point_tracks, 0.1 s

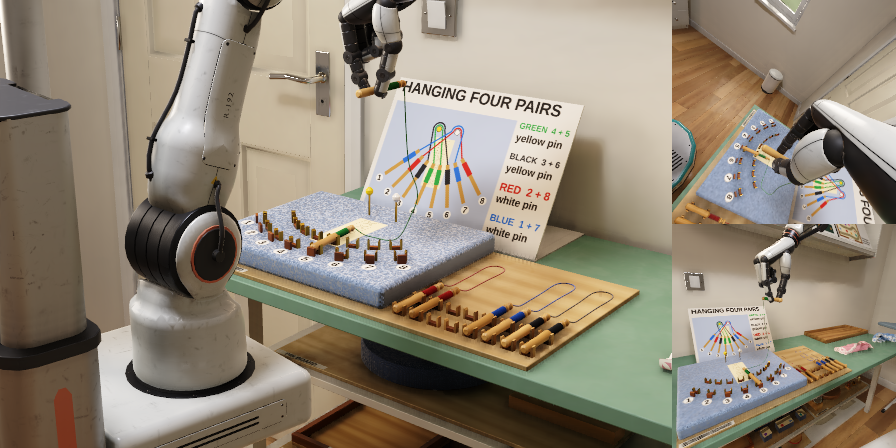R 59 -227 1758, 3 95 30, -76 -17 62, 0, tips 21 50 177, 23 80 178, 9 64 89, -15 61 80, -31 59 72. Camera 713, 0 -94 -33
0: (370.0, 9.2, 1.723)
1: (376.2, 84.2, 1.752)
2: (366.5, 83.1, 1.765)
3: (0.021, 0.050, 0.177)
4: (0.023, 0.080, 0.178)
5: (0.009, 0.064, 0.089)
6: (-0.015, 0.061, 0.080)
7: (-0.031, 0.059, 0.072)

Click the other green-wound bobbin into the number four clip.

0: (358.3, 1.1, 1.746)
1: (364.6, 75.3, 1.777)
2: (355.1, 74.1, 1.789)
3: (0.024, 0.066, 0.172)
4: (0.026, 0.064, 0.173)
6: (-0.014, 0.061, 0.080)
7: (-0.030, 0.059, 0.073)
